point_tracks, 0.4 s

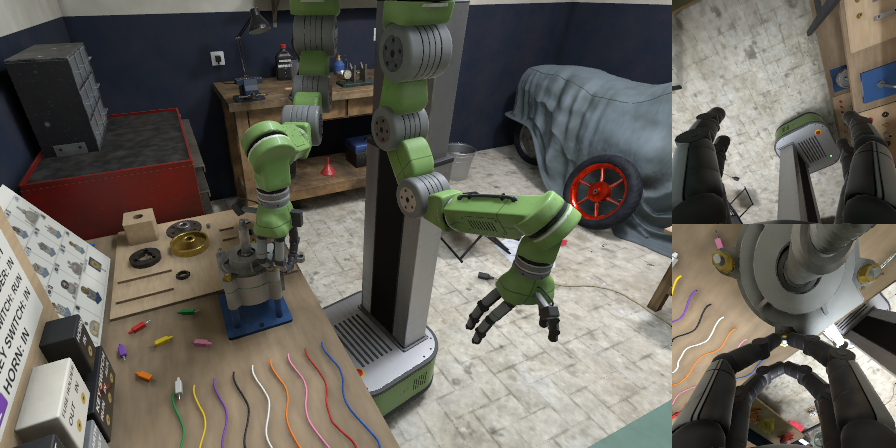R -114 84 796, 1 85 53, 26 -51 82, 4, tips 19 -10 145, 18 10 146, -18 5 144, -18 -5 144. L 344 208 756, 1 85 52, -100 2 -2, 126, tips 18 74 147, 18 -74 147, -18 -74 147, -18 74 147. Base. Camera 645, -1 -85 -52
0: (274.7, 213.6, 0.733)
1: (277.7, 267.1, 0.786)
2: (282.2, 260.2, 0.806)
3: (0.019, -0.010, 0.145)
4: (0.018, 0.010, 0.146)
5: (-0.018, 0.005, 0.144)
6: (-0.018, -0.005, 0.144)
10: (525.7, 281.5, 0.694)
11: (473.5, 330.0, 0.754)
12: (547.1, 327.8, 0.758)
13: (0.018, 0.074, 0.147)
14: (0.018, -0.074, 0.147)
15: (-0.018, -0.074, 0.147)
16: (-0.018, 0.074, 0.147)
base: (0.000, 0.000, 0.000)

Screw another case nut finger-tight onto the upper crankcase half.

0: (270.0, 216.2, 0.725)
1: (271.2, 268.4, 0.783)
2: (280.2, 265.2, 0.792)
3: (0.019, -0.002, 0.143)
4: (0.018, -0.002, 0.141)
5: (-0.018, -0.004, 0.141)
6: (-0.018, 0.003, 0.141)
10: (525.7, 281.5, 0.694)
11: (473.5, 329.9, 0.754)
12: (547.1, 327.7, 0.758)
